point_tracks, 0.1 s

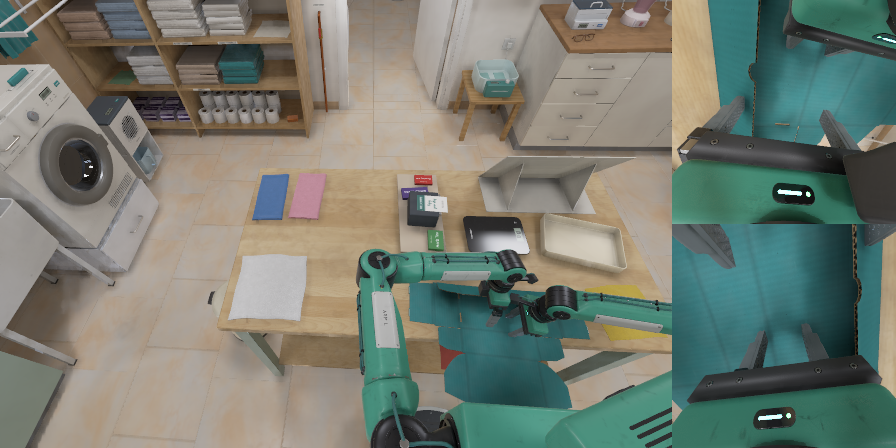R 564 324 1078, -22 54 81, 13 -81 57, 50. L 480 263 1068, 3 71 71, -13 70 -70, 110. Base. Camera 1988, -5 -58 -81
0: (537.1, 311.8, 0.980)
1: (512.6, 334.9, 1.058)
2: (508.9, 313.5, 1.098)
10: (497.5, 283.7, 0.983)
11: (489.6, 324.2, 1.023)
12: (482.1, 288.3, 1.113)
base: (0.000, 0.000, 0.000)

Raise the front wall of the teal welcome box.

0: (535.5, 312.8, 0.988)
1: (511.4, 335.8, 1.066)
2: (507.8, 314.4, 1.106)
10: (496.8, 286.4, 0.988)
11: (489.0, 327.0, 1.025)
12: (481.5, 291.4, 1.117)
